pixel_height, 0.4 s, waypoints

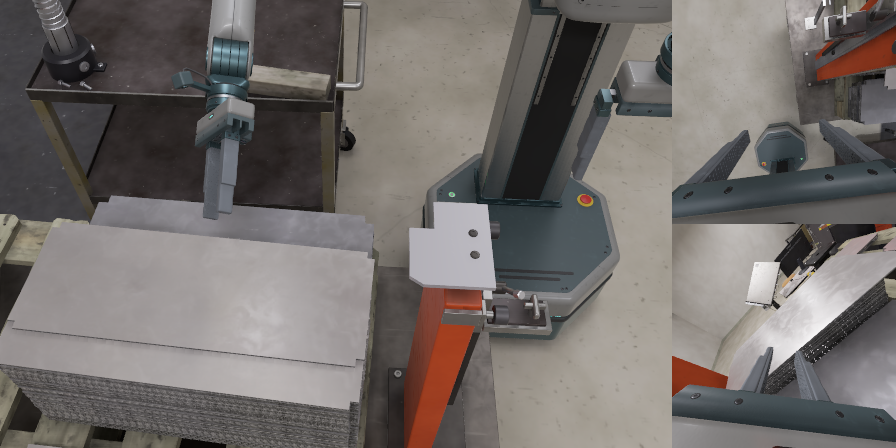R -191 806 642, -4 40 -91, -57 74 35, 40. L 397 648 582, 0 100 0, -100 0 6, 128. Camera 1195, 0 80 60, 100 0 0

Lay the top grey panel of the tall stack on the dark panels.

R217220356466523453500 L631170547500500500500
